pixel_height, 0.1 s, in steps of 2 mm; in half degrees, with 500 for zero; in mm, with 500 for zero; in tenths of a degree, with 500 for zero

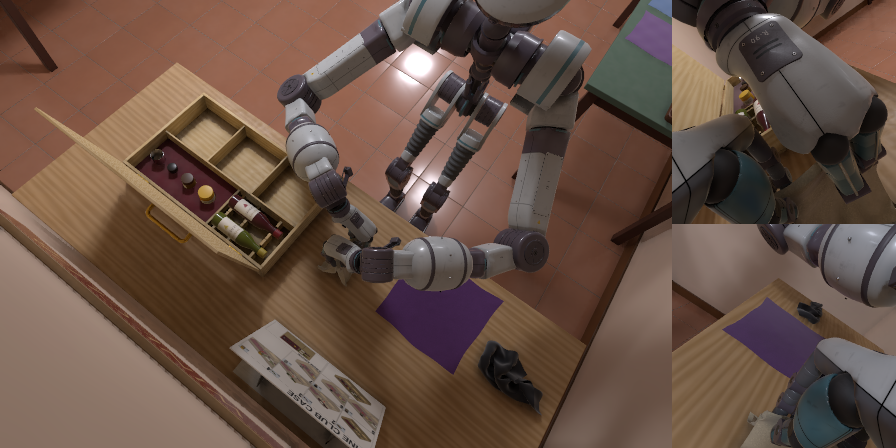R 165 1254 501, 0 100 1, 80 1 -60, 0, tips 22 46 154, 29 66 155, 6 63 156. L 108 1255 429, 0 100 -1, 80 -1 -60, 0, tips 22 -45 153, 30 -65 154, 6 -62 155. Base. Camera 2197, 7 91 40, 100 -8 0

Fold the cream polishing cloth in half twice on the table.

R356234478500500500500t502519494i500489496m500493497 L337256477500500500500t501484495i499508497m500506497 B500500500
